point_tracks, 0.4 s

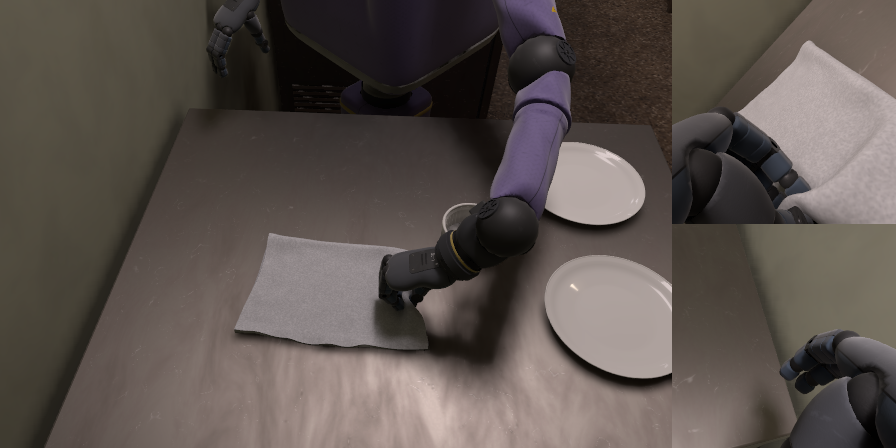R -175 -311 1044, 4 66 75, -76 50 -41, 83, tips 17 -11 104, 26 92 107, 7 92 107. L 91 105 795, -8 70 71, 99 10 2, 3, tips 17 -22 105, 26 -40 106, 7 -40 106. Camera 1596, -3 -66 -75
0: (229.9, -5.8, 0.954)
1: (263.8, 46.1, 1.065)
2: (218.3, 67.1, 1.023)
3: (0.017, -0.011, 0.104)
4: (0.026, 0.092, 0.107)
5: (0.007, 0.092, 0.107)
10: (414.4, 239.4, 0.709)
11: (406.8, 297.3, 0.795)
12: (390.9, 295.7, 0.795)
13: (0.017, -0.022, 0.105)
14: (0.026, -0.040, 0.106)
15: (0.007, -0.040, 0.106)

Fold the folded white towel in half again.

0: (229.7, -6.3, 0.954)
1: (263.8, 45.7, 1.065)
2: (218.2, 66.7, 1.023)
10: (385.1, 209.0, 0.682)
11: (379.7, 273.8, 0.765)
12: (365.2, 272.3, 0.765)
13: (0.021, -0.056, 0.091)
14: (0.026, -0.021, 0.093)
15: (0.007, -0.029, 0.100)
